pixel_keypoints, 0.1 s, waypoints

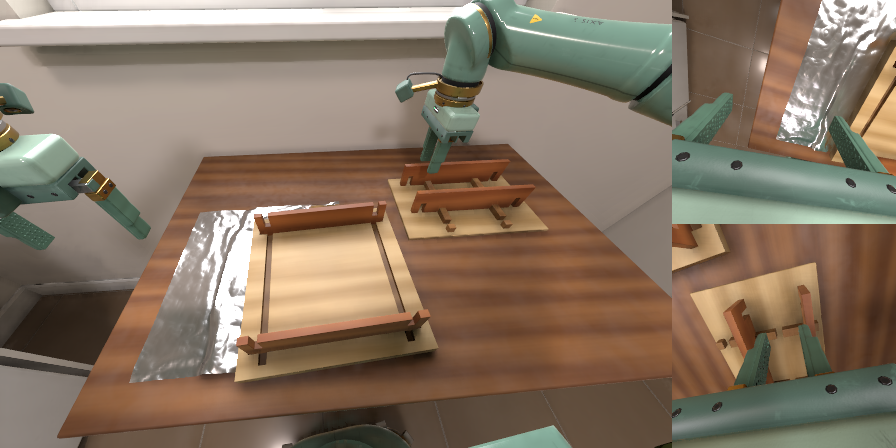R 199 -133 474, 0 65 76, -9 -76 64, 34. L -318 12 289, 0 64 77, 99 -11 9, 110. Base. Head -10 50. Camera 375, 0 -64 -77

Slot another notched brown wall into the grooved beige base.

R621308562603405554595385550 L141388498306503497199522500 B500500500 E501500
